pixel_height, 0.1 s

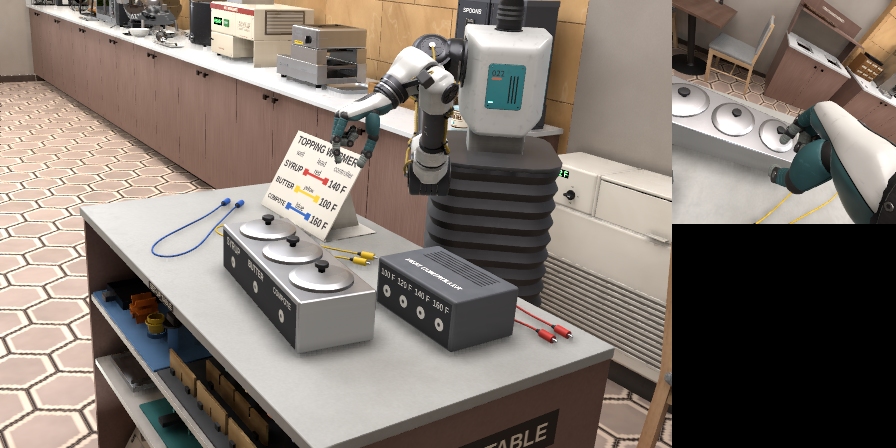R 44 359 1420, -14 96 -23, -94 -20 -29, 18, tips 15 24 124, 15 69 126, 6 43 74, -10 40 66, -21 39 59. Base. Camera 600, 2 33 94, 100 -5 0

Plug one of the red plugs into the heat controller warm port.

R349157243500500500501t500500500i500501500m500500499r500500500l500500500 B514504521
